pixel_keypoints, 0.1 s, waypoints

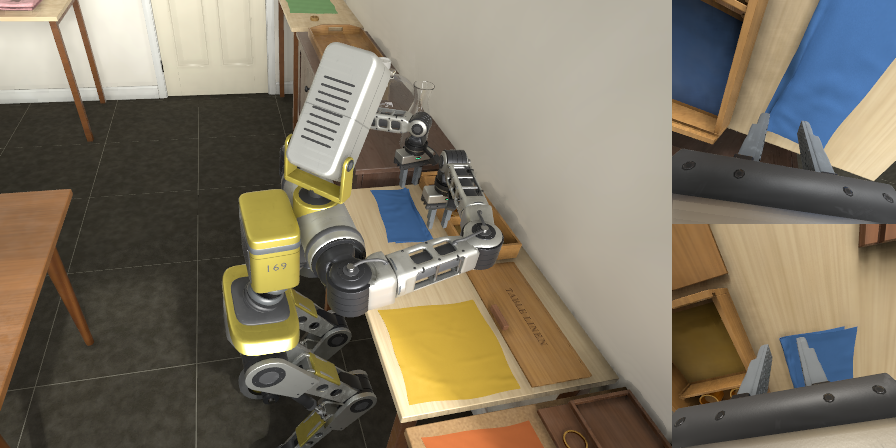R 288 -2 1333, -6 76 65, -98 7 -18, 32. L 235 -135 1512, -6 76 65, -92 22 -34, 36. Base. Camera 936, 6 -76 -65

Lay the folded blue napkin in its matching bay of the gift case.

R617469446617520450597522448 L575394490562447486575437495 B500500500
